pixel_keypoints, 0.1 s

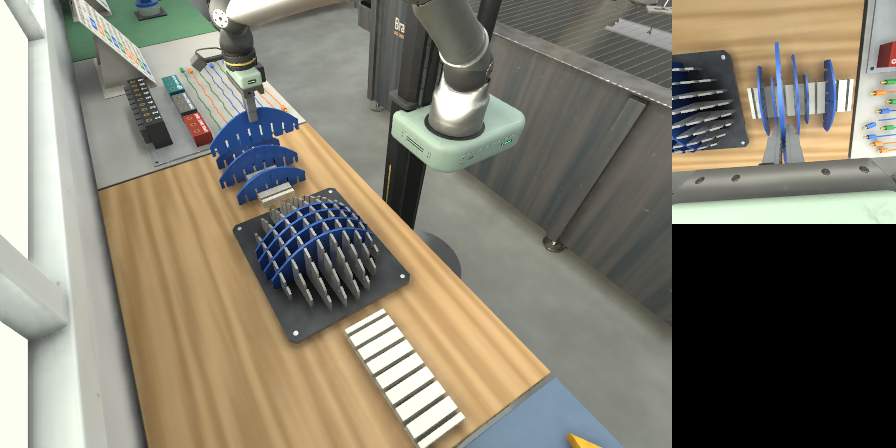R -202 -261 874, 2 68 74, -50 -63 59, 5. Base. Camera 674, -2 -67 -74

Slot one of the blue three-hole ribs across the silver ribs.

R415277449426356456424350452
